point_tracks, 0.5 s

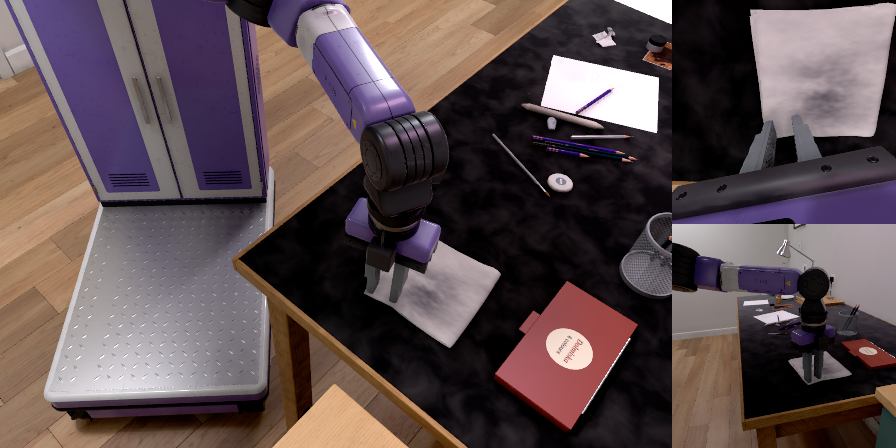R 69 90 799, -1 64 77, 90 34 -28, 24. Camera 1436, 1 -64 -77
0: (390.9, 233.2, 0.707)
1: (369.6, 280.4, 0.805)
2: (397.8, 291.9, 0.793)

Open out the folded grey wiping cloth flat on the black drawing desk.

0: (364.4, 175.5, 0.775)
1: (348.5, 224.4, 0.874)
2: (373.3, 235.8, 0.860)
